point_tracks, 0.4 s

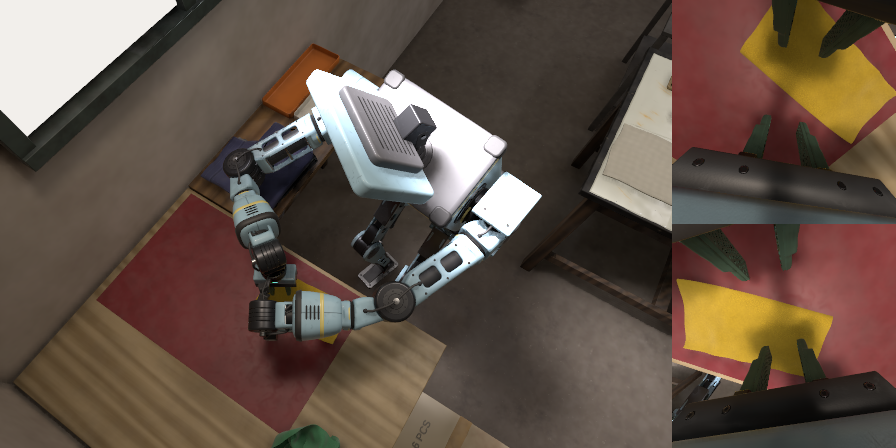R -160 192 1338, 3 54 84, -100 0 4, 36. L -162 285 1291, 4 32 94, 100 0 -4, 36. Base. Camera 1364, 0 -44 -90
0: (273.6, 270.7, 1.237)
1: (289.3, 289.8, 1.337)
2: (269.8, 289.7, 1.339)
10: (268.9, 320.1, 1.178)
11: (286.7, 325.7, 1.290)
12: (266.5, 325.5, 1.293)
base: (0.000, 0.000, 0.000)

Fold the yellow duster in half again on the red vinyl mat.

0: (273.5, 271.0, 1.237)
1: (289.2, 290.1, 1.336)
2: (269.7, 290.0, 1.339)
10: (269.1, 320.3, 1.178)
11: (286.7, 325.9, 1.290)
12: (266.6, 325.7, 1.292)
base: (0.012, 0.062, -0.174)
